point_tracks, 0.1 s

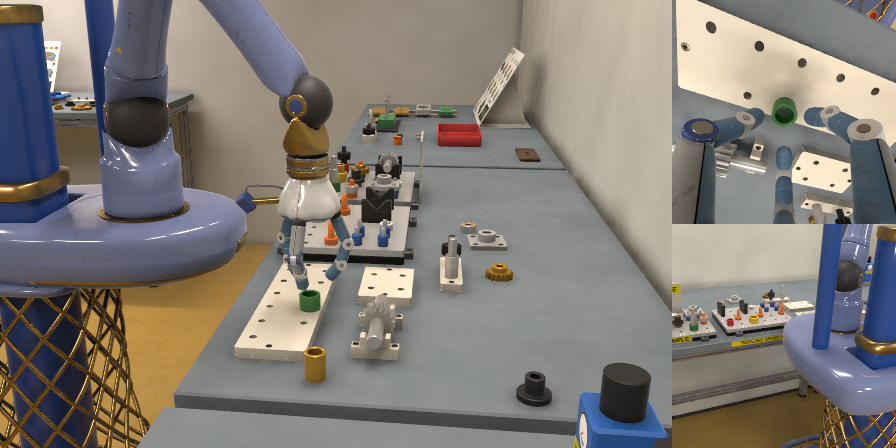R -38 72 1068, 1 95 30, 31 -29 91, 46, tips 0 -31 147, 27 16 146, -27 16 146. Base. Camera 446, -1 -95 -30
0: (307.4, 193.6, 1.032)
1: (301.3, 279.8, 1.038)
2: (316.6, 264.2, 1.098)
3: (0.000, -0.031, 0.147)
4: (0.027, 0.016, 0.146)
5: (-0.027, 0.016, 0.146)
base: (0.000, 0.000, 0.000)

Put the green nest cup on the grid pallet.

0: (307.4, 195.1, 1.032)
1: (301.3, 281.3, 1.038)
2: (316.7, 265.5, 1.099)
5: (-0.026, 0.016, 0.146)
